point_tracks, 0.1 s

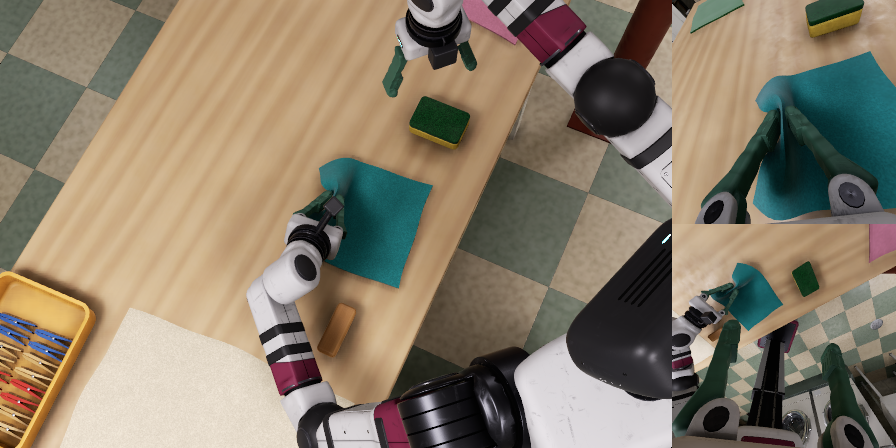R 130 -210 1128, 7 33 94, 94 -33 4, 100. L -8 -37 1398, 28 -55 79, 94 33 -10, 5. Camera 2216, -7 -33 -94
0: (432.5, 22.4, 1.015)
1: (387.9, 84.7, 1.126)
2: (469.4, 56.9, 1.131)
10: (309.5, 241.5, 1.303)
11: (337.4, 203.9, 1.396)
12: (323.8, 199.2, 1.399)

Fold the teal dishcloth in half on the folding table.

0: (432.7, 22.4, 1.016)
1: (388.0, 84.6, 1.126)
2: (469.5, 56.9, 1.131)
10: (323.5, 245.1, 1.295)
11: (348.1, 206.2, 1.389)
12: (333.9, 200.7, 1.390)
